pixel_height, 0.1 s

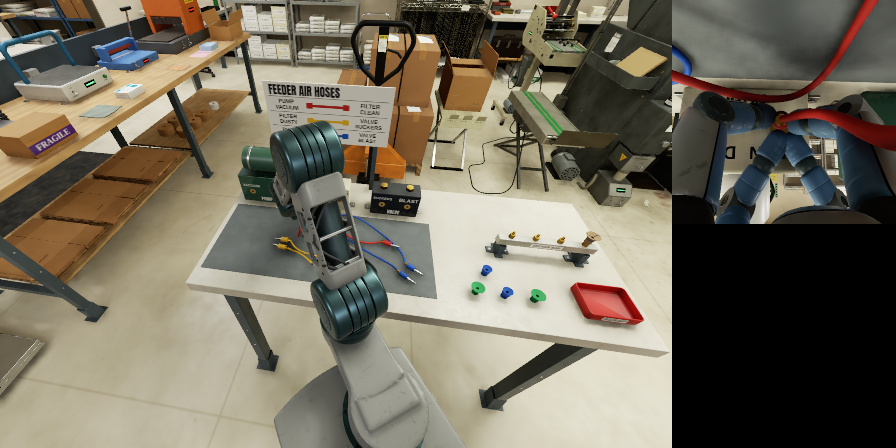R -76 644 723, 7 66 74, -66 -53 53, 13, tips 0 -22 156, 16 0 154, 0 10 151, -7 0 150. Base. Head -27 46. Camera 706, 0 72 69, 100 0 0

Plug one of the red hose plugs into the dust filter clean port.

R313203062501500500487t500527484i467500476m500474480r523500481 B500500500
